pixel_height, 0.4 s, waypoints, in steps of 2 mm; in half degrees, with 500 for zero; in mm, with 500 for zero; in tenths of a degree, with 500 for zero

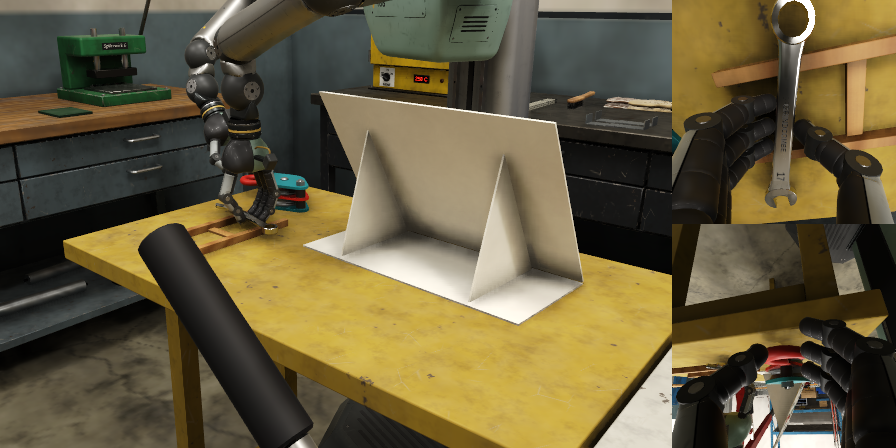R -216 365 1461, 44 73 -52, 77 -1 64, 28, tips 0 -23 144, 23 22 146, 0 22 146, -23 22 146. L -163 378 1183, 1 100 1, -83 1 -55, 15, tips 0 17 145, 23 -16 147, 0 -16 146, -23 -16 146. Base. Camera 1263, 0 32 95, 100 0 0

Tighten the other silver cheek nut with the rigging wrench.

R240170449500500500501t500500500i500499500m500500500r500500500 L248212442500500500485t500487495i500507498m500506498r500506498
